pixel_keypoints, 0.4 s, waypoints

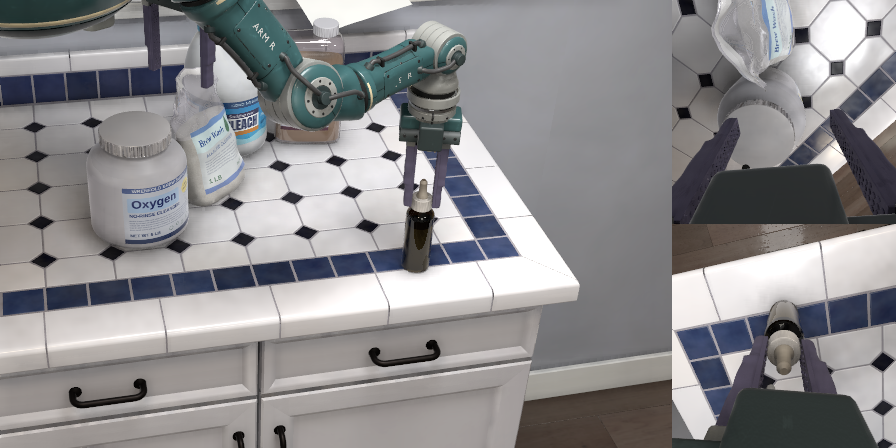R 120 -37 1563, -5 82 57, -100 -7 1, 27. L -218 -216 1568, -5 82 57, 86 33 -40, 80. Camera 972, 5 -82 -57

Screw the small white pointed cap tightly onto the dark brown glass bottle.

R592349501606462501562458501 L342152500
